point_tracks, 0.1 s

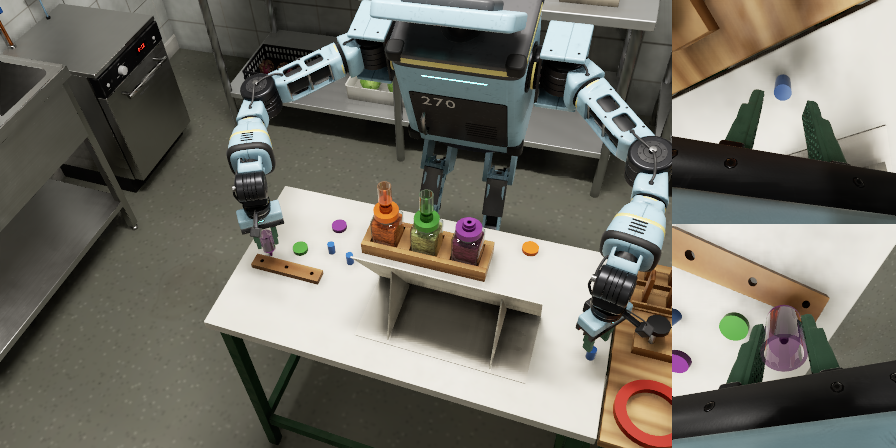R -183 46 1752, 11 66 74, -96 26 -9, 35. L 584 262 1476, 12 66 74, -85 45 -27, 39. Base. Camera 1410, -11 -66 -74
0: (257.5, 209.9, 1.663)
1: (276.2, 237.7, 1.754)
2: (256.2, 243.1, 1.749)
10: (605.2, 309.4, 1.387)
11: (585.3, 346.1, 1.468)
12: (605.0, 333.0, 1.484)
base: (0.000, 0.000, 0.000)

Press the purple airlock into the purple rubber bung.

0: (276.4, 200.8, 1.630)
1: (292.9, 230.0, 1.721)
2: (276.1, 234.5, 1.717)
10: (605.4, 309.5, 1.387)
11: (585.4, 346.2, 1.468)
12: (605.1, 333.0, 1.484)
